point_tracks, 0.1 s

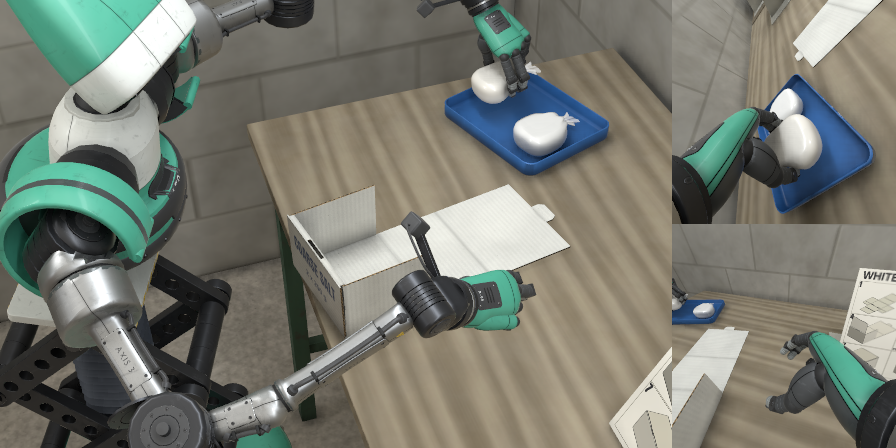R 196 102 1522, -2 24 97, 97 -23 8, 70, tips 15 4 124, 24 89 125, 6 89 125, -10 41 66, -21 39 59. L 309 -266 2063, 21 67 71, -51 -55 66, 53, tips 15 -13 124, 24 -82 125, 6 -79 125, -10 -41 57, -21 -41 51. Base. Camera 1253, -5 -75 -66
0: (493.9, 282.0, 1.405)
1: (447.5, 306.0, 1.518)
2: (511.4, 290.6, 1.525)
3: (0.015, 0.004, 0.124)
4: (0.024, 0.089, 0.125)
5: (0.006, 0.089, 0.125)
6: (-0.010, 0.041, 0.066)
7: (-0.021, 0.039, 0.059)
10: (495.4, 27.2, 1.977)
11: (490.9, 69.7, 2.087)
12: (514.8, 87.9, 2.039)
13: (0.015, -0.013, 0.124)
14: (0.024, -0.082, 0.125)
15: (0.006, -0.079, 0.125)
16: (-0.010, -0.041, 0.057)
17: (-0.021, -0.041, 0.051)
base: (0.000, 0.000, 0.000)

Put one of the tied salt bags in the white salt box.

0: (493.8, 282.4, 1.405)
1: (447.5, 306.4, 1.518)
2: (511.4, 290.9, 1.525)
4: (0.024, 0.090, 0.125)
5: (0.006, 0.090, 0.125)
7: (-0.021, 0.039, 0.060)
10: (495.6, 14.3, 1.960)
11: (493.6, 60.0, 2.065)
12: (512.2, 73.9, 2.027)
13: (0.016, -0.029, 0.122)
14: (0.023, -0.072, 0.125)
15: (0.007, -0.070, 0.123)
16: (-0.010, -0.043, 0.056)
